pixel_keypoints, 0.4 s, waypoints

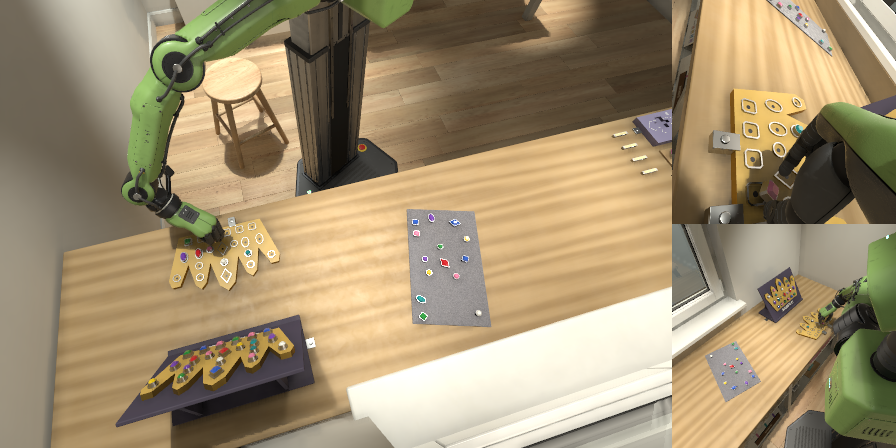R -340 33 910, -3 52 86, 96 27 -13, 16, tips 15 25 124, 15 69 126, 6 44 74, -10 40 66. Base. Camera 882, 0 -42 -91

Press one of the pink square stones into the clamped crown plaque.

R364482517372517513381521514t500501500i500499500m499500500r500500500 B500500500
